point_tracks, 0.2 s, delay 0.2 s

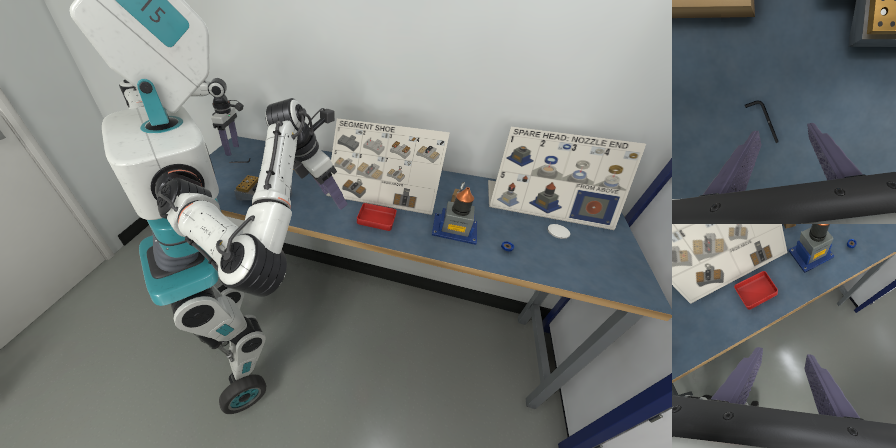R -5 -73 822, 36 53 77, 52 57 -64, 64. L -462 -336 1414, 1 77 64, -18 63 -75, 71. Base. Camera 779, 0 -75 -67
0: (313.7, 163.8, 0.730)
1: (324.8, 186.9, 0.849)
2: (341.6, 203.5, 0.796)
10: (224.8, 121.2, 1.337)
11: (226.6, 152.2, 1.380)
12: (235.3, 142.9, 1.448)
base: (0.000, 0.000, 0.000)

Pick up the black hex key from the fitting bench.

0: (313.7, 163.5, 0.730)
1: (324.8, 186.7, 0.849)
2: (341.6, 203.3, 0.795)
10: (223.6, 122.9, 1.362)
11: (227.5, 153.2, 1.408)
12: (232.2, 143.4, 1.476)
